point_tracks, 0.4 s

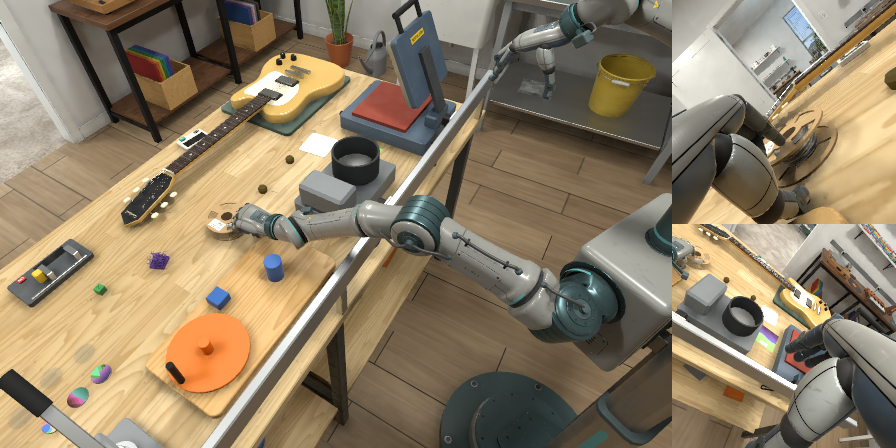R 377 -288 897, 4 66 75, -77 -45 44, 93, tips 15 -10 122, 21 103 119, 4 105 123, -13 105 119, -28 101 98. L -245 5 1193, -43 36 83, 75 65 11, 28, tips 15 -16 122, 14 -83 123, 6 -36 86, -9 -31 78, -18 -32 70. Camera 1782, -4 -66 -75
0: (536.2, 24.3, 0.807)
1: (545.4, 91.6, 0.872)
2: (492.6, 74.3, 0.922)
3: (0.015, -0.010, 0.122)
4: (0.021, 0.103, 0.119)
5: (0.004, 0.105, 0.123)
6: (-0.013, 0.105, 0.119)
7: (-0.028, 0.101, 0.098)
10: (257.8, 207.9, 1.093)
11: (252.1, 230.6, 1.195)
12: (238.4, 219.2, 1.190)
13: (0.015, -0.016, 0.122)
14: (0.014, -0.083, 0.123)
15: (0.006, -0.036, 0.086)
16: (-0.009, -0.031, 0.078)
17: (-0.018, -0.032, 0.070)

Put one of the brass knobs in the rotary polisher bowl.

0: (536.9, 24.2, 0.806)
1: (546.1, 91.5, 0.872)
2: (493.2, 74.3, 0.921)
10: (258.1, 208.3, 1.094)
11: (252.5, 231.2, 1.196)
12: (238.5, 219.5, 1.190)
13: (0.015, -0.013, 0.122)
14: (0.015, -0.081, 0.123)
